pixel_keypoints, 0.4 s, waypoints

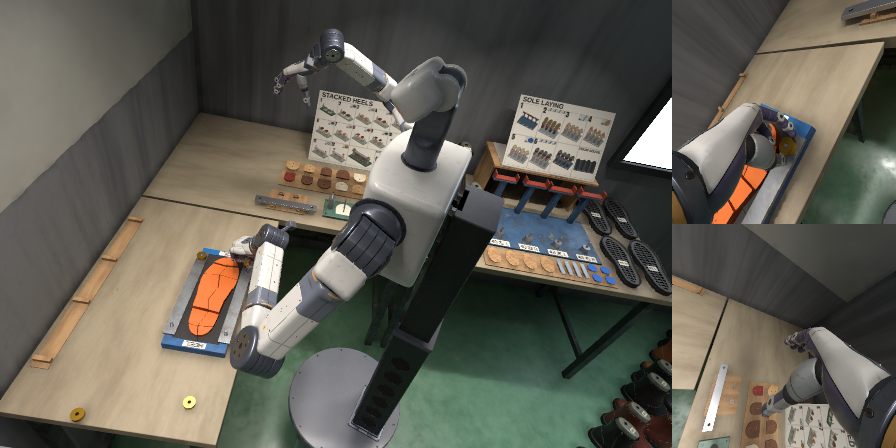R -141 -406 1329, -16 72 68, -89 -41 22, 96, tips 15 -12 123, 21 106 124, 4 106 125, -13 107 122, -28 104 102. L -277 122 1299, -16 72 68, 78 51 -36, 8, tips -3 -30 124, 32 -62 125, 7 -45 70, -10 -41 62, -22 -41 55. Camera 1066, 16 -72 -68

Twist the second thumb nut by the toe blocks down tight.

R459257500 L413516500416560499408551501t517505500i483495500m500500500r500500499l500500499
